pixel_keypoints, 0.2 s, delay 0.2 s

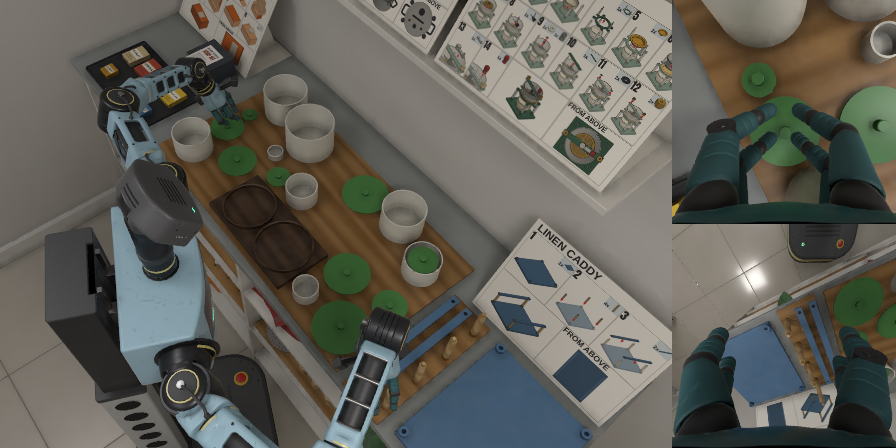R 79 305 1263, -4 56 83, -25 -81 53, 112, tips 19 -66 131, 19 66 131, -19 66 131, -19 -66 131. L -323 -332 1924, 36 44 82, 23 82 -53, 14, tips 19 16 131, 19 -15 131, -19 -16 131, -19 16 131. Base. Camera 1492, 4 -55 -83

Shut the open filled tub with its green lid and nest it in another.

R544690500r500500500 L374303499395342501394333498t500500500i500500500m500500500r500500500 B500500500
